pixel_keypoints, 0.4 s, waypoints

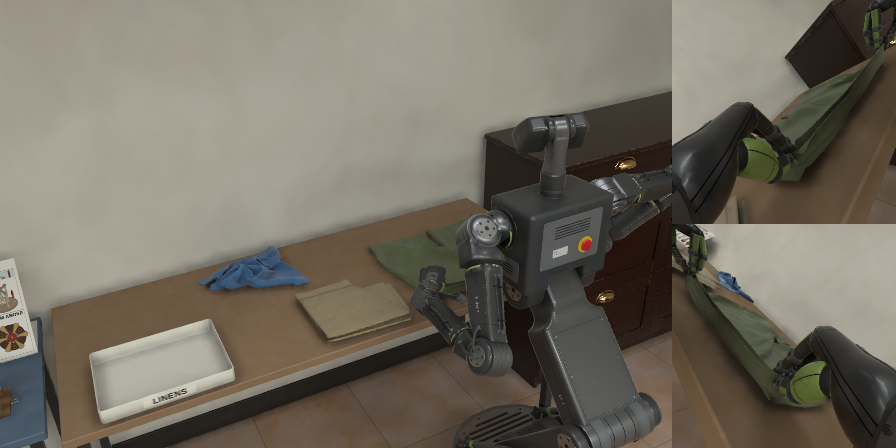R 660 114 2129, -52 62 59, -76 -65 2, 0, tips 15 39 125, 22 51 126, 3 48 125, -13 47 122, -28 50 110. L 331 197 2007, 23 42 88, -20 90 -38, 0, tips 18 -37 124, 21 -50 126, 7 -47 125, -13 -47 121, -28 -49 109. Base. Camera 1166, -6 -89 -45

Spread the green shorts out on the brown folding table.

R718529502697564502691558503t504534482i497478490m502492496r500500500l500500500 L601583503604608502604599503t501469485i498521490m497509495l500500500 B500500500
